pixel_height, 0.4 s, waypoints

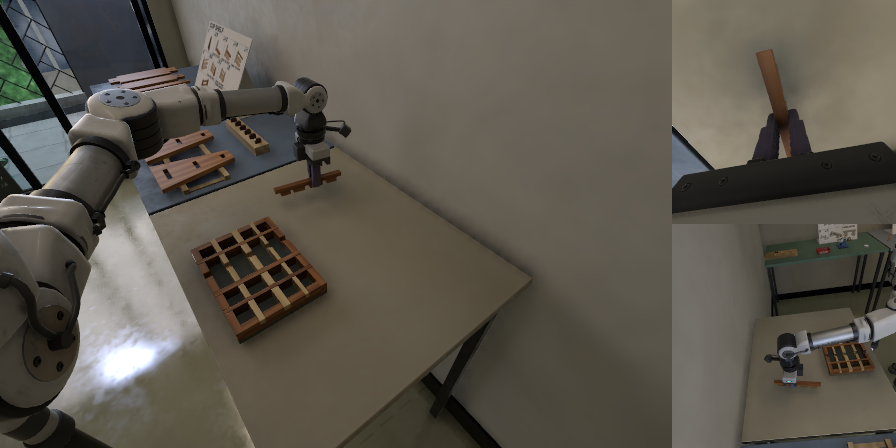R -63 493 723, 0 100 0, 44 0 -90, 13. Base. Camera 542, -1 67 74, 100 1 0

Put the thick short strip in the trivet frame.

R309176074499524500487 B501500500
